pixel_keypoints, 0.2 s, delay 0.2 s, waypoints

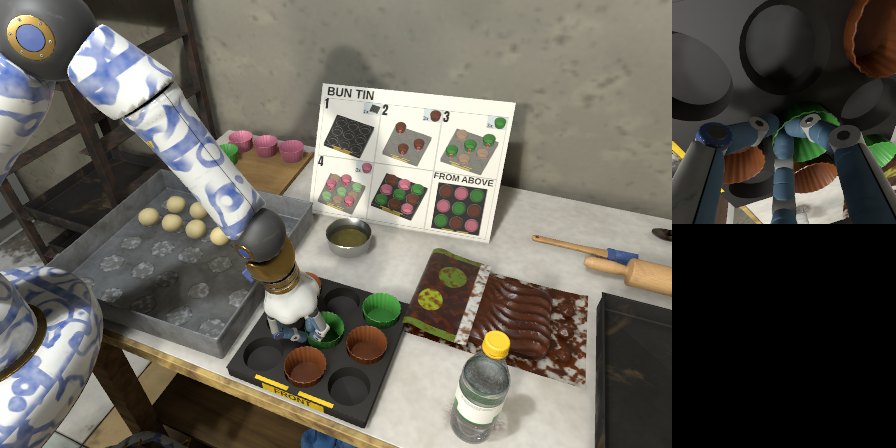R -46 186 812, 23 68 69, 89 -44 14, 6, tips 0 -14 146, 8 5 145, -8 5 145. Base. Camera 706, -3 -76 -64

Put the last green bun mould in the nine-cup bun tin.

R452597500463664499482650500t500498500i505502500m495503501 B500500500
